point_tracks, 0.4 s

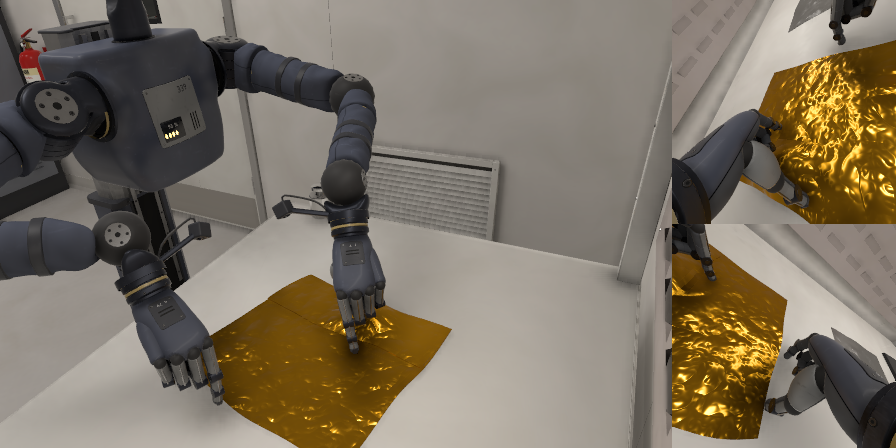R -188 216 677, 8 87 49, 67 31 -68, 48, tips 15 4 125, 15 90 126, 6 44 74, -10 40 66, -22 39 59. L 22 155 774, 8 87 49, -9 -48 87, 75, tips 15 17 121, 15 -102 125, 7 -44 74, -10 -40 66, -21 -40 59. Camera 1381, -8 -87 -49
0: (179.8, 310.2, 0.619)
1: (188.9, 365.1, 0.700)
2: (212.4, 390.8, 0.654)
3: (0.015, 0.004, 0.125)
4: (0.015, 0.090, 0.126)
5: (0.006, 0.044, 0.074)
6: (-0.010, 0.040, 0.066)
7: (-0.022, 0.039, 0.059)
10: (343.9, 257.6, 0.715)
11: (345.8, 301.8, 0.815)
12: (352.7, 341.1, 0.732)
13: (0.015, 0.017, 0.121)
14: (0.015, -0.102, 0.125)
15: (0.007, -0.044, 0.074)
16: (-0.010, -0.040, 0.066)
17: (-0.021, -0.040, 0.059)

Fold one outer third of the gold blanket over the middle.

0: (179.9, 310.3, 0.619)
1: (188.9, 365.2, 0.700)
2: (212.5, 391.1, 0.654)
3: (0.015, 0.003, 0.125)
7: (-0.021, 0.039, 0.060)
10: (344.3, 258.7, 0.717)
11: (346.5, 305.1, 0.811)
12: (352.5, 339.2, 0.739)
13: (0.015, 0.014, 0.123)
14: (0.015, -0.107, 0.123)
15: (0.007, -0.044, 0.073)
17: (-0.021, -0.039, 0.060)
